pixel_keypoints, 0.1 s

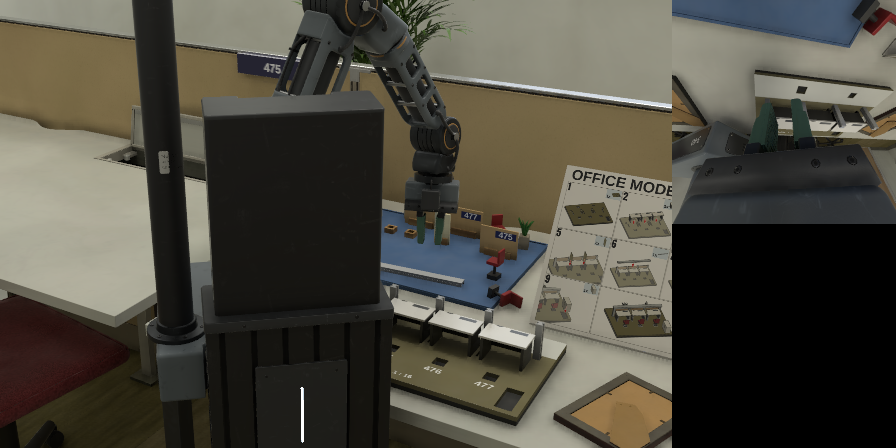R 173 22 1661, -3 98 21, 98 7 -17, 20. Base. Camera 812, 0 -92 -39

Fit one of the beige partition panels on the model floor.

R615407522602499524623498531 B500500500
